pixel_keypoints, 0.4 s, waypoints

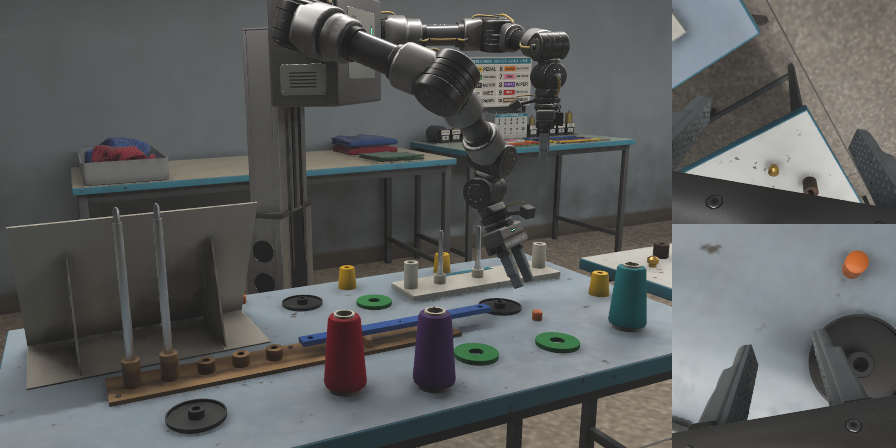R 404 120 1384, 37 93 -9, -63 18 -75, 45. L 575 -195 1764, 2 98 22, 35 -21 91, 110. Camera 485, -2 -98 -22

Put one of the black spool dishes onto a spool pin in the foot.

R646510484 L708328500707390500704398500
